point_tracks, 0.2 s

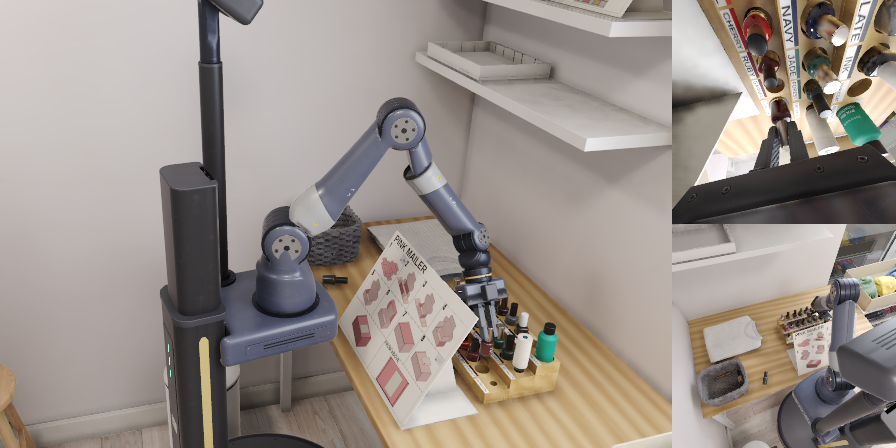R 356 254 1569, 17 98 -6, 92 -13 38, 15. Base. Camera 1034, 4 -90 -44
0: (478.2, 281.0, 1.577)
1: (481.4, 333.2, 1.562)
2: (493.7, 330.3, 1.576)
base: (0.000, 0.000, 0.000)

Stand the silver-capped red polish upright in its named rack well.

0: (476.1, 288.6, 1.582)
1: (480.3, 340.5, 1.570)
2: (491.0, 337.8, 1.581)
